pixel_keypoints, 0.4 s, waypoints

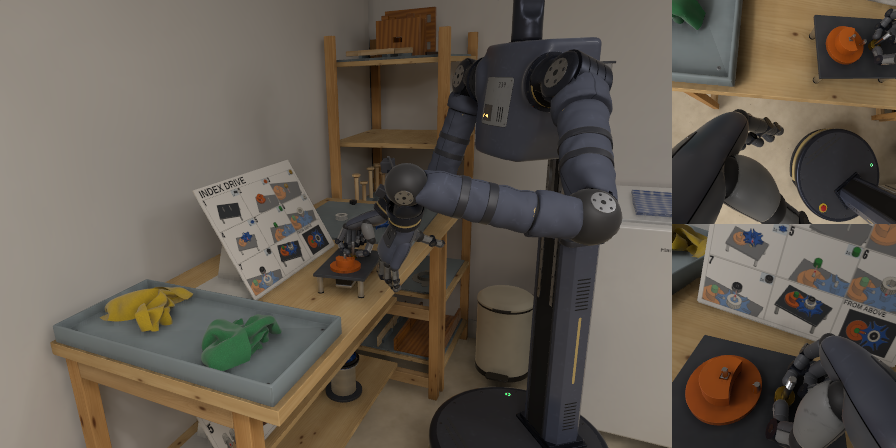R 42 87 1293, -18 98 -5, -87 -14 47, 8, tips 18 30 107, 18 61 108, 7 44 67, -10 42 60, -22 40 54. L 161 73 1010, 63 45 63, 74 -60 -32, 96, tips 15 12 123, 21 -106 124, 4 -106 125, -13 -107 122, -28 -104 102. Base. Camera 1375, -5 -95 -30

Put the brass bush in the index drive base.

R523481500521551498509547501t500498500i500502500m500500500l501500500 L544514500 B500500500
